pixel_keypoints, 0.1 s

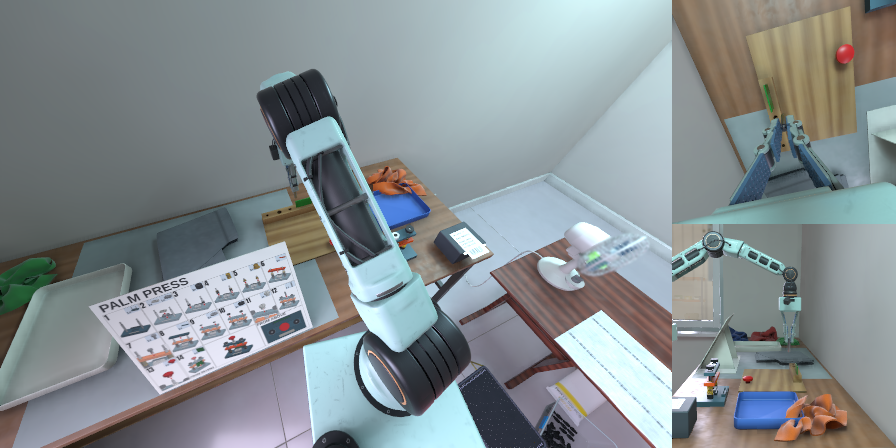R -154 -143 818, 0 62 78, 40 72 -57, 11. Base. Camera 736, 0 -63 -78

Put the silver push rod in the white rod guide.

R464400476467440475468446482 B500500500
